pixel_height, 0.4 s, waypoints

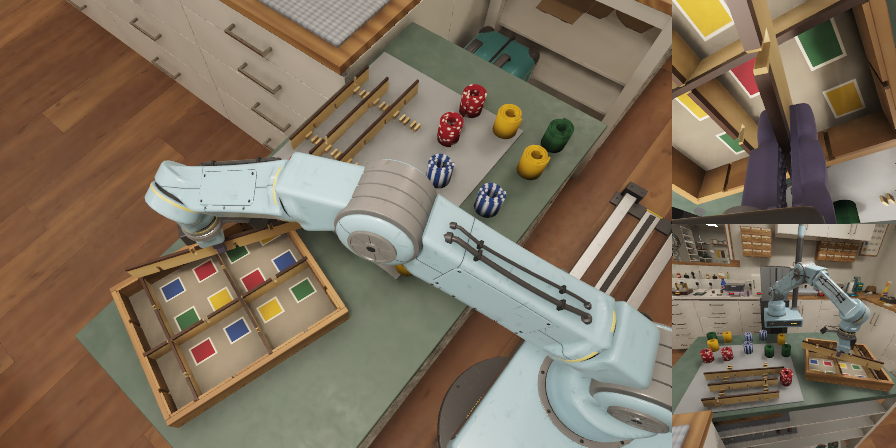R -267 788 357, 1 100 0, -29 0 96, 4. Base. Camera 910, -6 89 44, 100 7 0

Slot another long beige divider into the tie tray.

R207257114500472500496 B500500500
